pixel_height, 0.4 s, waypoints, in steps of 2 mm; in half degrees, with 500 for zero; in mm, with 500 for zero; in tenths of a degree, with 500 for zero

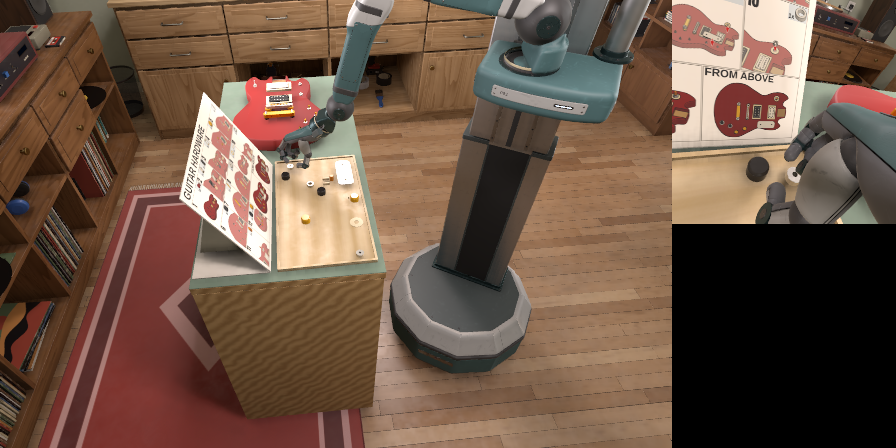R -148 830 1041, -20 93 -32, -85 0 53, 17, tips 17 25 106, 17 69 108, 6 44 75. Base. Camera 1728, -2 72 69, 100 2 0

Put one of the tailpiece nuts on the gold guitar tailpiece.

R291160446505500497501i500500500m500500501 B500500500
